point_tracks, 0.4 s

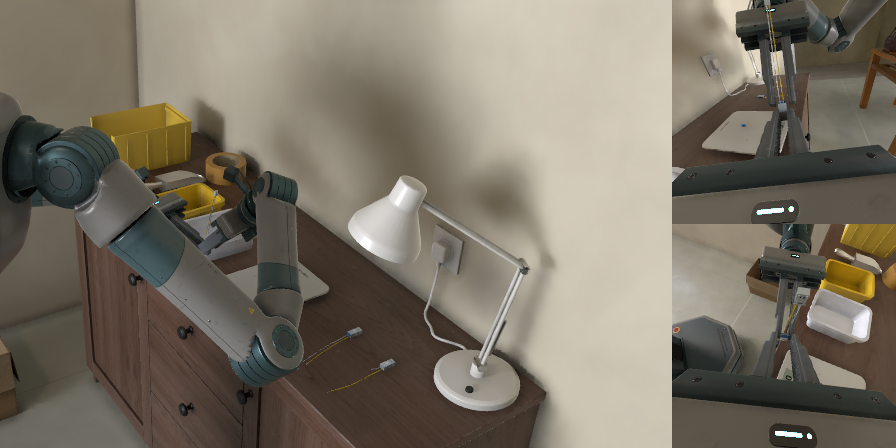R -266 43 1844, -58 40 71, 61 -36 70, 23. L -287 55 1869, 75 55 -37, -61 35 -71, 12. Camera 1114, 8 -86 -50
0: (238.1, 220.8, 1.759)
1: (202.4, 247.3, 1.829)
2: (216.8, 239.7, 1.859)
10: (163.4, 218.5, 1.914)
11: (195.8, 251.6, 1.858)
12: (206.6, 246.0, 1.880)

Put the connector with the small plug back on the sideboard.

0: (245.3, 236.3, 1.762)
1: (202.9, 249.9, 1.831)
2: (217.3, 242.3, 1.861)
10: (163.4, 218.5, 1.914)
11: (197.9, 250.6, 1.862)
12: (204.6, 247.1, 1.876)
